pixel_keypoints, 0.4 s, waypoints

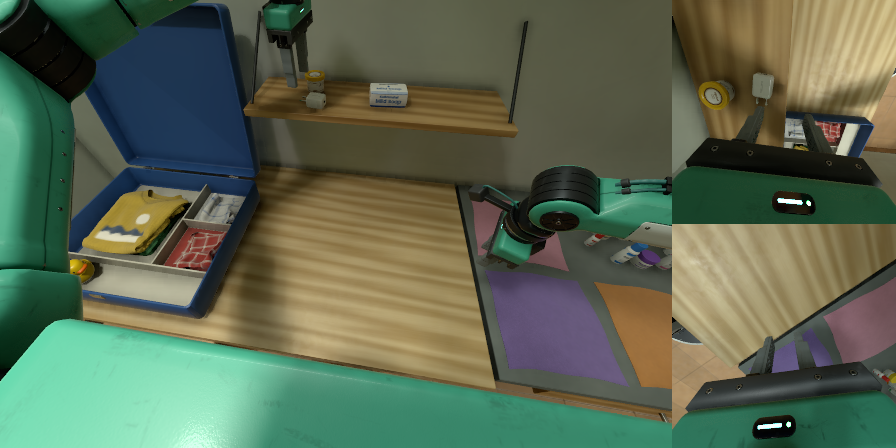R 322 63 531, 3 47 88, 51 -76 39, 30. L -82 -323 531, 2 56 83, -28 80 -53, 58. Base. Head 9 52. Camera 648, 0 -62 -79

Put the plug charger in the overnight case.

R683504500645557500651529500 L468172563468287554480262550 B500500500 E499500
